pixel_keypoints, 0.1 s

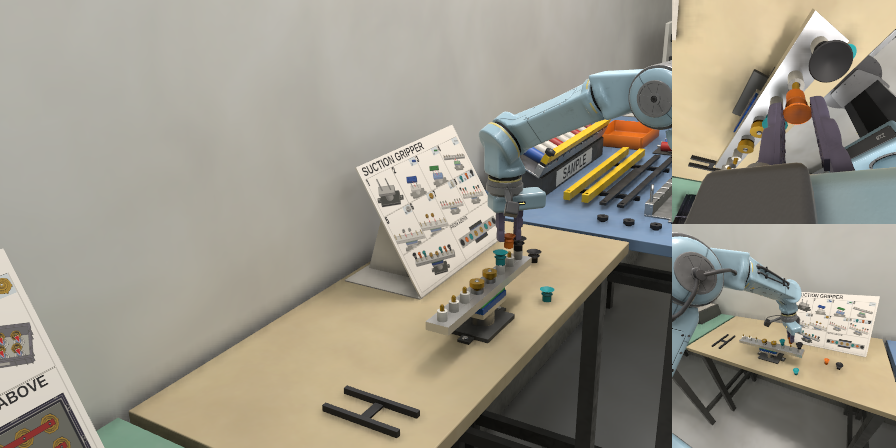R 328 21 1560, 5 94 34, 98 -10 14, 22. Base. Camera 715, -5 -94 -34

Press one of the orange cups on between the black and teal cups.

R666431501660519502670518500
